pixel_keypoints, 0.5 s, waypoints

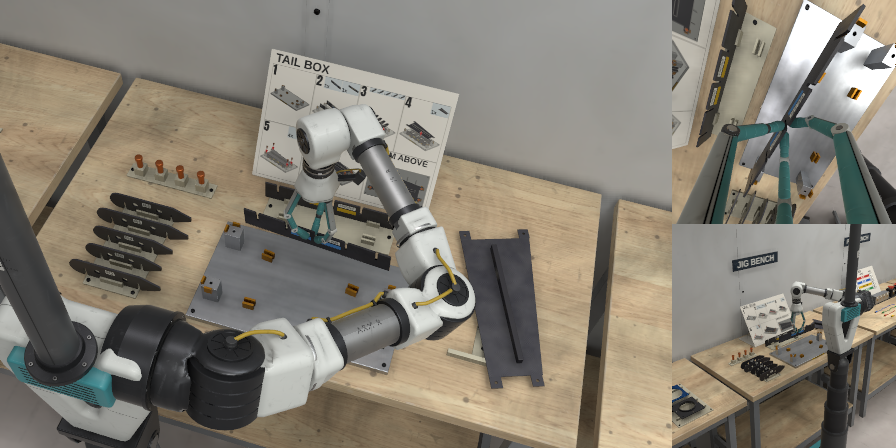R -47 19 1605, -7 60 80, -37 72 -58, 9, tips 0 -5 199, 12 7 200, -11 7 201. Base. Camera 1446, 6 -58 -81

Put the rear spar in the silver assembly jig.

R475479499474529497470539500t500510496i497493498m504492498 B500500500
